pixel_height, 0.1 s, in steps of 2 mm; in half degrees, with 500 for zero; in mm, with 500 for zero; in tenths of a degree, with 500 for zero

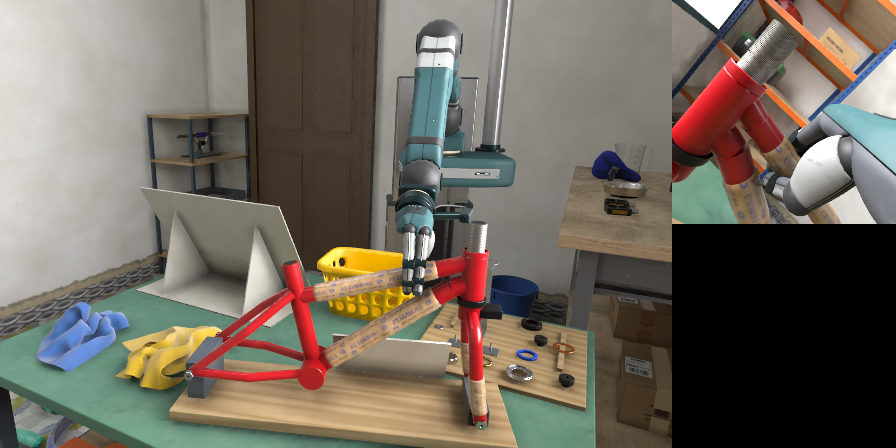R 119 269 667, -12 87 -48, -24 -49 -84, 0, tips 19 35 121, 22 54 126, 6 45 124. Base. Camera 1234, 0 26 97, 100 -2 0

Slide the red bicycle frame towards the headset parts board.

R413283484499500500532t498477502i498525498m502528500 B500500500
